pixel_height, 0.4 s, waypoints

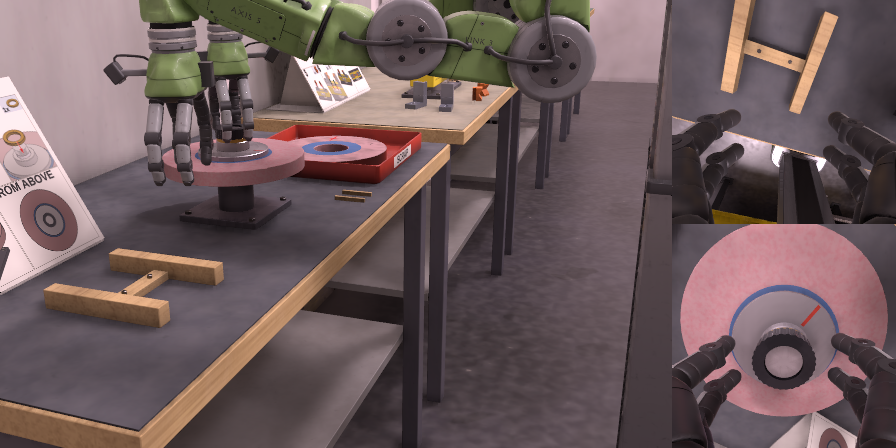R -189 281 1346, 1 100 0, 31 0 -95, 88, tips 19 -52 147, 18 52 147, -18 52 147, -18 -52 147. L -208 258 1004, 0 100 0, 8 0 100, 80, tips 18 48 147, 18 -48 147, -18 -48 147, -18 48 147. Base. Camera 439, -1 33 95, 100 2 0

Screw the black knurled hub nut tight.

R230112183500498500512t500495500i500506500m500506500r500494500 L182164180501501500499t500500500i500501500m500500500r500499500 B500500500
